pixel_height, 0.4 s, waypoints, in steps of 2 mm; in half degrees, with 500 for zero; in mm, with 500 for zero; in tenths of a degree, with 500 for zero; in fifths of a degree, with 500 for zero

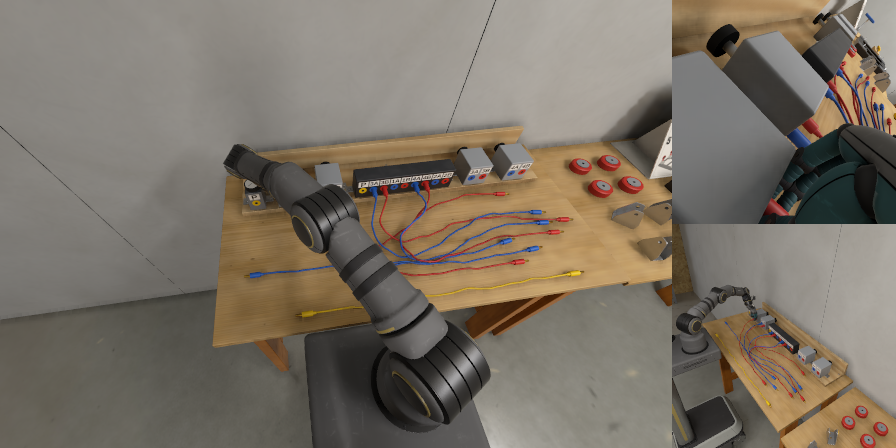R -111 647 531, 0 100 3, 99 0 16, 8, tips 10 28 104, 19 48 105, 5 49 105. Base. Head -9 55. Camera 1553, 0 82 58, 100 0 0

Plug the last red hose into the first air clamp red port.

R296203453502503500492t501502500i500499500m500499500 B500500500 E500500
